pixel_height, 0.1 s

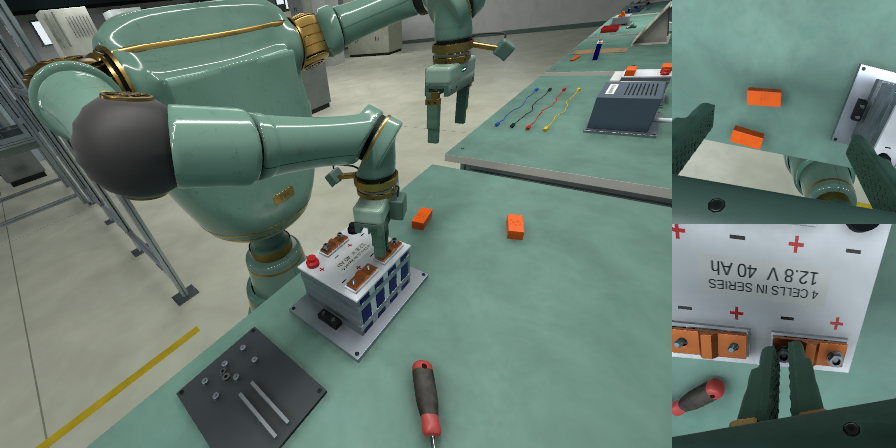R 30 361 428, 0 100 0, 39 0 92, 10. L 199 220 620, 0 100 0, -67 0 -74, 110. Base. Camera 504, -9 57 82, 99 15 0

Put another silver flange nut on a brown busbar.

R380247142500555501498 L447126284
